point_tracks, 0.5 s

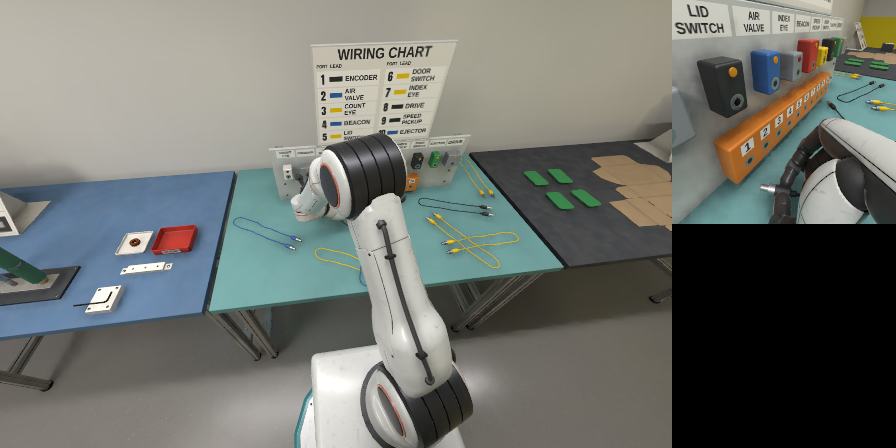R -26 -64 1021, -22 19 96, 92 -30 27, 0, tips 24 50 154, 26 80 156, 9 64 89, -14 60 80, -31 59 72. Base. Head -8 49. Camera 1594, 0 -66 -75
0: (335.0, 199.4, 0.906)
1: (326.4, 208.3, 1.018)
2: (331.0, 206.9, 1.023)
3: (0.024, 0.050, 0.154)
4: (0.026, 0.080, 0.156)
5: (0.009, 0.064, 0.089)
6: (-0.014, 0.060, 0.080)
7: (-0.031, 0.059, 0.072)
base: (0.000, 0.000, 0.000)
head: (-0.135, 0.849)

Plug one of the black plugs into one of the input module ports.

0: (331.2, 198.7, 0.894)
1: (326.7, 206.6, 1.011)
2: (331.5, 206.0, 1.013)
3: (0.025, 0.054, 0.152)
4: (0.027, 0.075, 0.153)
5: (0.009, 0.063, 0.090)
6: (-0.015, 0.061, 0.080)
7: (-0.030, 0.059, 0.072)
head: (-0.133, 0.849)
